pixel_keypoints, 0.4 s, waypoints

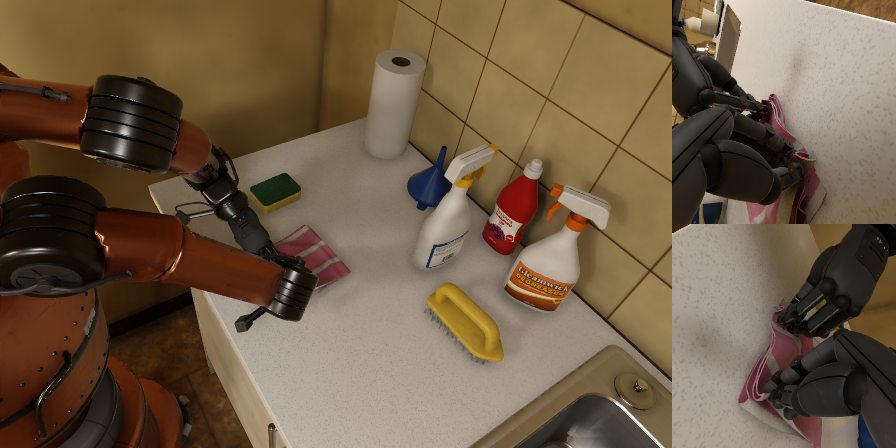R -83 126 895, 16 58 80, -32 -74 60, 0, tips 9 42 103, 16 44 106, 2 40 106, -11 38 102. L -140 70 951, 23 54 81, -57 -60 56, 0, tips 12 -38 102, 17 -49 105, 3 -47 105, -10 -43 103. Camera 768, 8 -68 -73

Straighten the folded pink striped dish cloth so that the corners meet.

R438550501t506517492i500485493m502492496r500500500 L403504507424548507429558507t502490496i500510496m501504498r500499500
